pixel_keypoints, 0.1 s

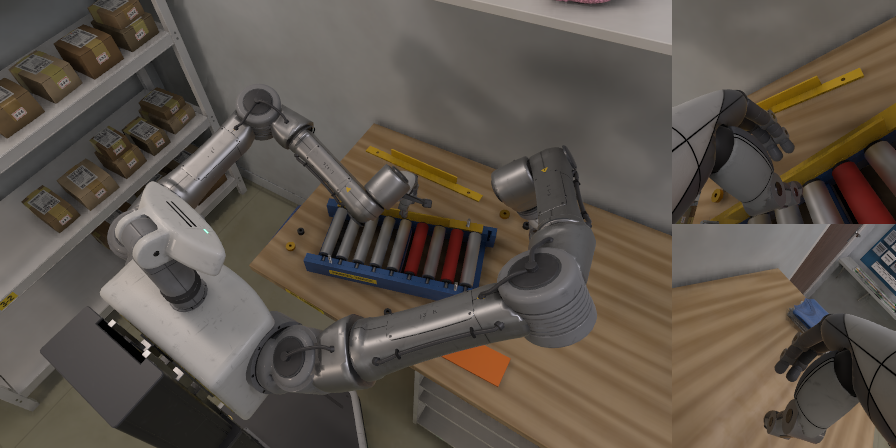R 475 46 1034, 12 58 81, 95 18 -27, 43, tips 14 21 134, 25 81 135, 7 80 135, -11 44 71. L 187 -46 1228, 12 58 80, -31 79 -53, 32, tips 15 -27 134, 25 -75 135, 7 -75 135, -11 -44 72. Base. Camera 1103, -12 -58 -80

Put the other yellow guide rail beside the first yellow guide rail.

R726481500699525499725533501t500500500i500500500m500500500r500500500 L570431507t500500500i500501500r500500500
